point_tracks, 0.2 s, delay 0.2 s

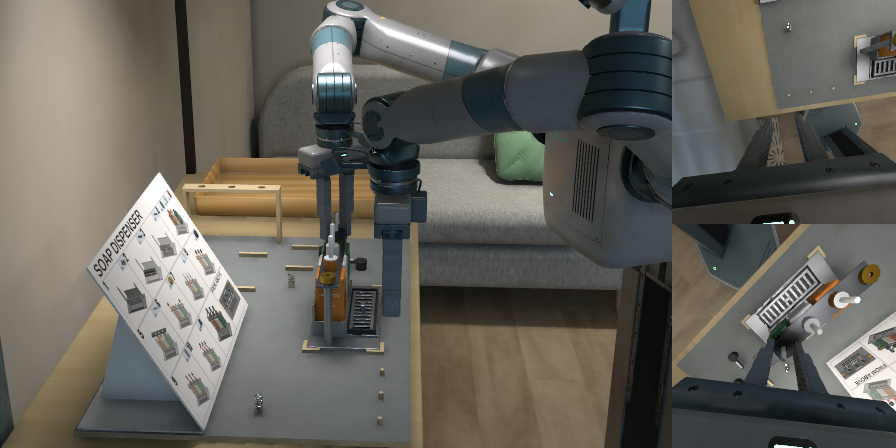R -1 13 1778, 1 93 37, -81 22 -54, 33. L 78 106 1353, 1 93 37, 8 -37 93, 40. Base. Camera 1661, -1 -93 -37
0: (334.0, 167.8, 1.734)
1: (346.2, 226.7, 1.793)
2: (322.8, 233.1, 1.764)
10: (392.1, 218.7, 1.309)
11: (391.4, 289.4, 1.381)
12: (390.2, 308.3, 1.325)
base: (0.000, 0.000, 0.000)

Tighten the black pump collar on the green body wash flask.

0: (333.8, 167.7, 1.734)
1: (339.7, 229.2, 1.781)
2: (329.3, 230.5, 1.776)
10: (392.2, 218.5, 1.309)
11: (391.4, 289.2, 1.381)
12: (390.3, 308.1, 1.325)
